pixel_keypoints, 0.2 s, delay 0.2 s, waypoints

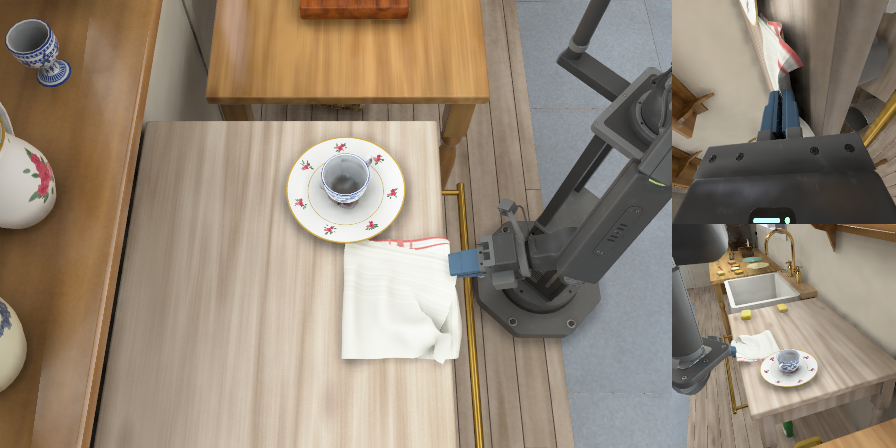R 206 70 1056, -92 17 35, 39 37 84, 3. Camera 1039, -2 -40 -92

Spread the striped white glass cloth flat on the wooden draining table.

R691542496618556498621561494
